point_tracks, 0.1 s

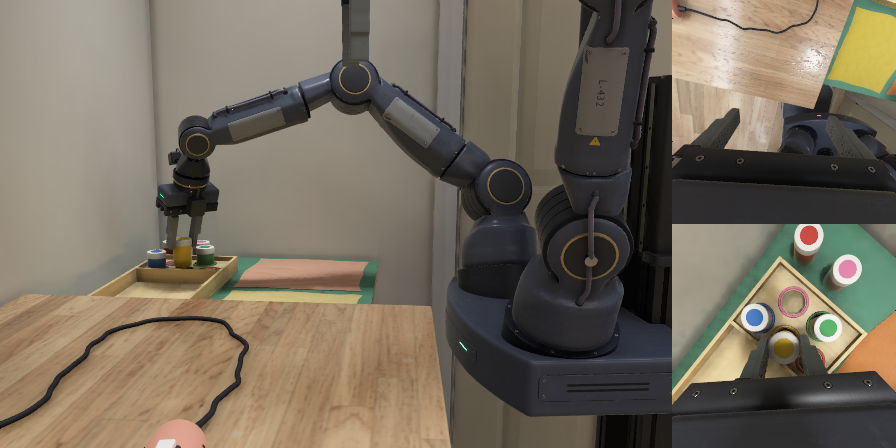R -310 34 1390, -22 88 42, 78 -11 62, 37. L 22 -198 805, 0 98 18, -5 -18 98, 110. Base. Camera 362, 0 -98 -17
0: (188.7, 186.0, 1.340)
1: (167.9, 241.5, 1.373)
2: (193.8, 238.1, 1.408)
10: (354.2, -55.9, 0.784)
11: (349.5, 56.2, 0.869)
12: (358.6, 48.7, 0.741)
base: (0.000, 0.000, 0.000)

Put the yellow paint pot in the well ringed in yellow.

0: (188.9, 193.4, 1.342)
1: (169.6, 248.4, 1.377)
2: (192.8, 245.2, 1.409)
10: (354.1, -55.8, 0.784)
11: (349.3, 56.3, 0.869)
12: (358.4, 48.8, 0.741)
